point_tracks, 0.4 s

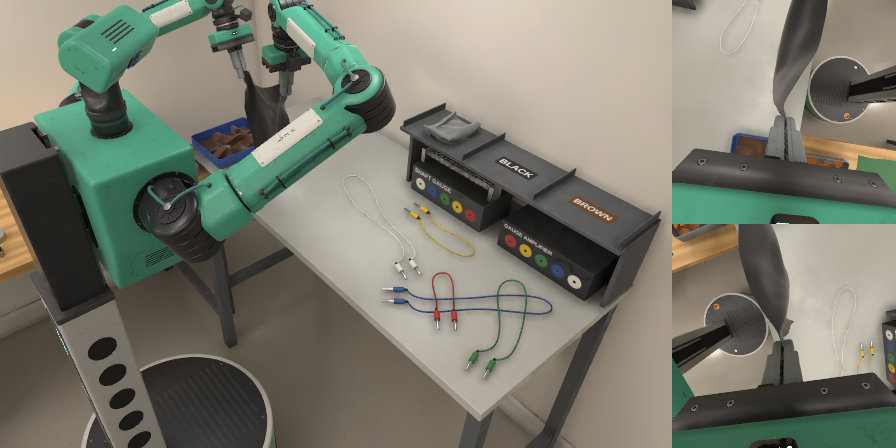R -126 -335 1453, -9 70 71, 85 -32 42, 2. L -258 -416 1606, 25 90 35, -77 41 -49, 2. Base. Camera 1891, 0 -77 -64
0: (286.2, 45.1, 1.367)
1: (280.9, 90.0, 1.448)
2: (288.6, 88.1, 1.457)
10: (227.5, 28.3, 1.564)
11: (238.0, 73.6, 1.601)
12: (244.7, 71.4, 1.611)
base: (0.000, 0.000, 0.000)

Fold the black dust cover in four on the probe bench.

0: (283.5, 50.4, 1.376)
1: (278.9, 95.3, 1.455)
2: (285.6, 93.2, 1.464)
10: (225.5, 23.5, 1.537)
11: (231.3, 69.0, 1.597)
12: (237.5, 67.0, 1.606)
